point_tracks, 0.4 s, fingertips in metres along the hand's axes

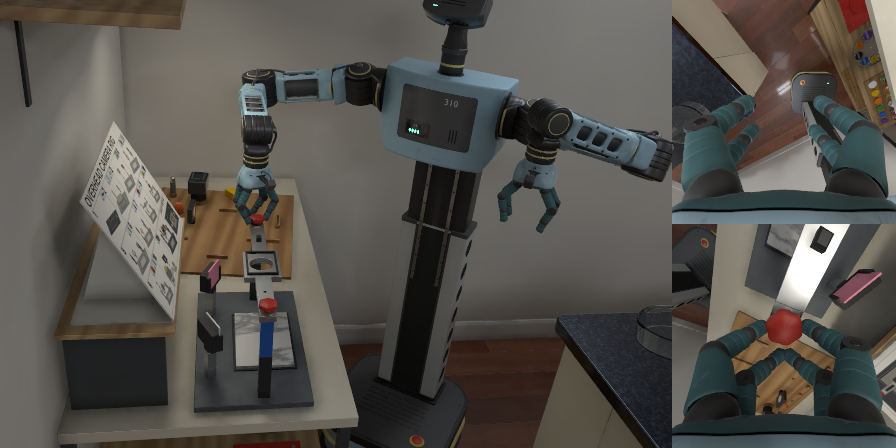R -203 -24 1579, -9 88 46, -83 18 -52, 31, tips 18 -23 130, 19 24 131, -19 6 130, -19 -4 131. L 401 -13 1359, -9 88 46, -89 -28 37, 60, tips 19 38 131, 19 -38 131, -19 -37 131, -19 38 131. Base. Camera 978, 9 -88 -46
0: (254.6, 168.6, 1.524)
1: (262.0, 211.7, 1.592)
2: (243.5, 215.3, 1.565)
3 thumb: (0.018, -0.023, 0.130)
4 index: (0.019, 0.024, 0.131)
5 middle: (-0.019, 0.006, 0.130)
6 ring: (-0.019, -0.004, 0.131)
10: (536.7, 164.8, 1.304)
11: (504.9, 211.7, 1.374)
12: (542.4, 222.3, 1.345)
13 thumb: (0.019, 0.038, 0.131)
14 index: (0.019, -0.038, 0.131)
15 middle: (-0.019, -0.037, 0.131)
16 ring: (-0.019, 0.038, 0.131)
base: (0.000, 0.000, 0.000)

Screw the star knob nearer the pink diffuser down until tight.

0: (257.4, 168.3, 1.526)
1: (263.0, 213.1, 1.585)
2: (248.4, 213.3, 1.577)
3 thumb: (0.019, -0.005, 0.124)
4 index: (0.019, -0.005, 0.119)
5 middle: (-0.019, -0.020, 0.113)
6 ring: (-0.019, 0.022, 0.113)
10: (536.7, 164.8, 1.304)
11: (504.8, 211.7, 1.375)
12: (542.3, 222.3, 1.345)
13 thumb: (0.019, 0.039, 0.131)
14 index: (0.019, -0.037, 0.131)
15 middle: (-0.019, -0.038, 0.131)
